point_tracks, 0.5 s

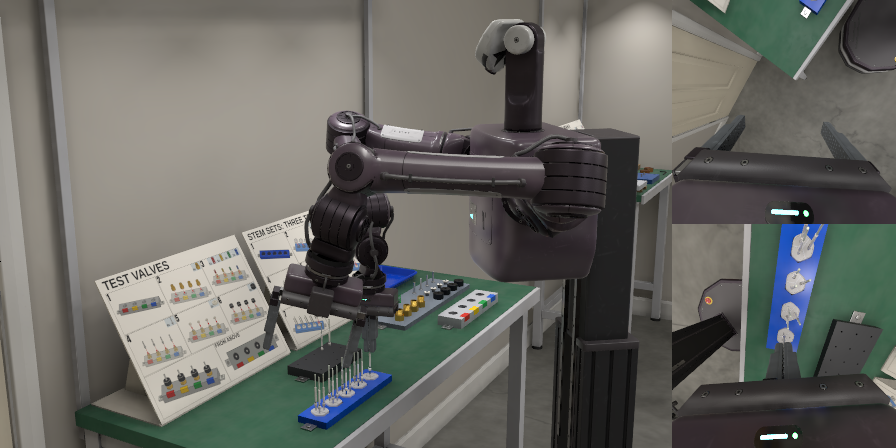R 70 251 1727, 2 97 23, -96 -5 29, 1. L -41 186 1244, -22 92 33, 97 23 3, 110. Base. Camera 1519, -2 -97 -22
0: (368.3, 288.8, 1.700)
1: (373.8, 344.8, 1.724)
2: (364.2, 343.9, 1.730)
10: (324.9, 275.7, 1.203)
11: (349.6, 357.7, 1.245)
12: (264.4, 338.1, 1.242)
base: (0.000, 0.000, 0.000)

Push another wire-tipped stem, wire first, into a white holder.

0: (368.8, 290.8, 1.701)
1: (373.7, 346.7, 1.725)
2: (364.3, 345.8, 1.731)
10: (324.9, 275.6, 1.204)
11: (349.6, 357.6, 1.246)
12: (264.5, 338.0, 1.242)
